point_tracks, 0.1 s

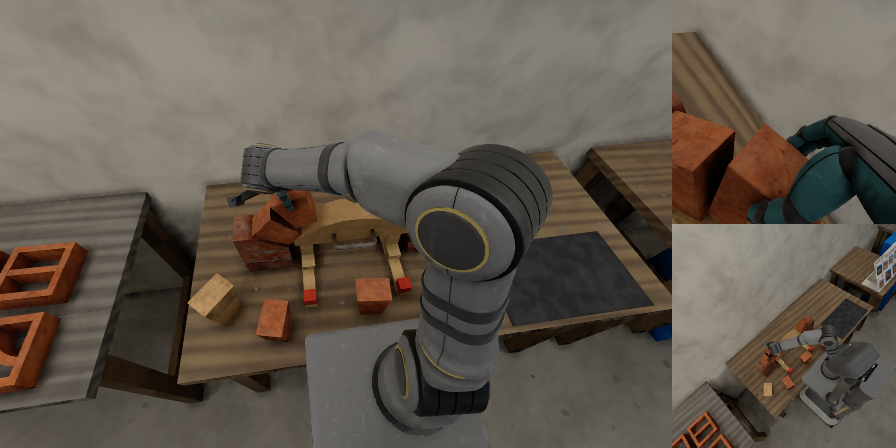R -103 -63 663, 17 55 82, -14 -81 57, 52, tips 13 8 105, 18 73 106, 3 73 106. Base. Head -8 55. Camera 772, 0 -57 -82
0: (269.9, 155.6, 0.565)
1: (289.5, 207.6, 0.642)
2: (288.0, 183.3, 0.683)
3: (0.013, 0.008, 0.105)
4: (0.018, 0.073, 0.106)
5: (0.003, 0.073, 0.106)
base: (0.000, 0.000, 0.000)
head: (-0.141, 0.960)

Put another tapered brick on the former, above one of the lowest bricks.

0: (266.3, 156.7, 0.565)
1: (289.0, 205.1, 0.646)
2: (287.8, 185.8, 0.678)
3: (0.016, 0.044, 0.096)
4: (0.017, 0.051, 0.103)
5: (0.004, 0.061, 0.104)
